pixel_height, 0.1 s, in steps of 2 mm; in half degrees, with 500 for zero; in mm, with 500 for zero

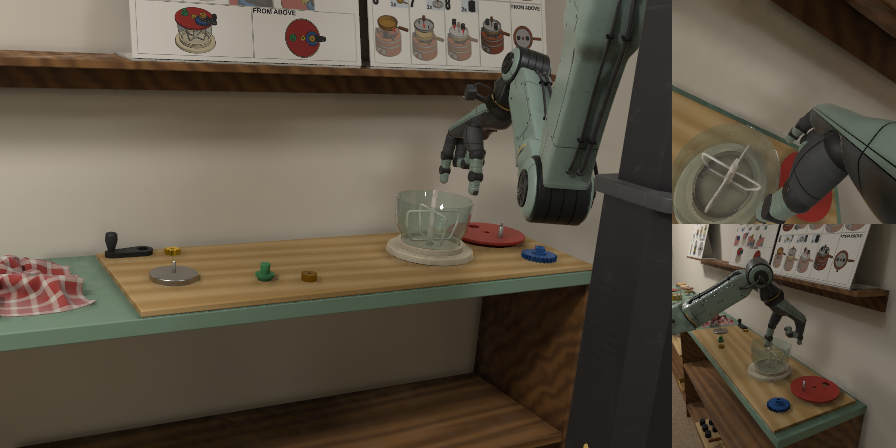R 267 331 1660, -10 99 -8, -35 4 94, 69, tips 20 -4 149, 20 116 150, 8 52 90, -13 48 80. Camera 1303, 2 25 97, 100 -7 0

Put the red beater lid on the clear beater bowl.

R471186478492498509494t500505501i500496500m500500499r500500500
